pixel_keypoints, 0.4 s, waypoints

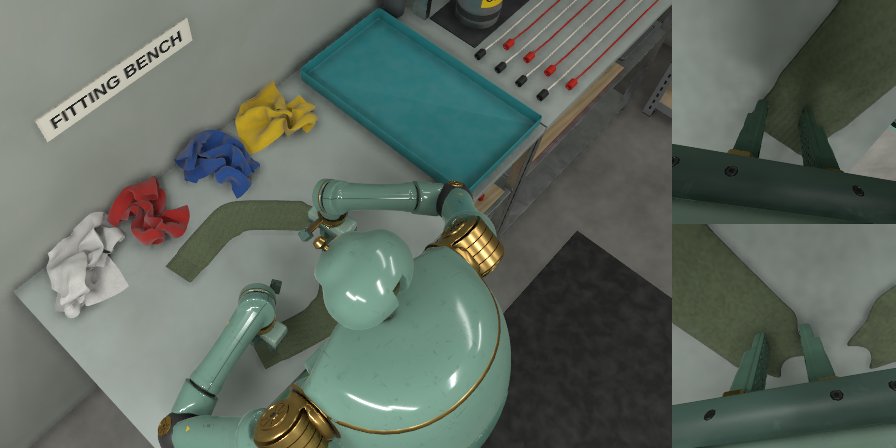R -10 41 1765, -1 49 87, -83 -49 27, 32. L -163 269 1634, 0 49 87, 83 49 -27, 32. Base. Camera 2330, 1 -49 -87

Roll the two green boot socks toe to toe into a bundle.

R495488501503530502488517501 L424644502437680502421665501 B500500500
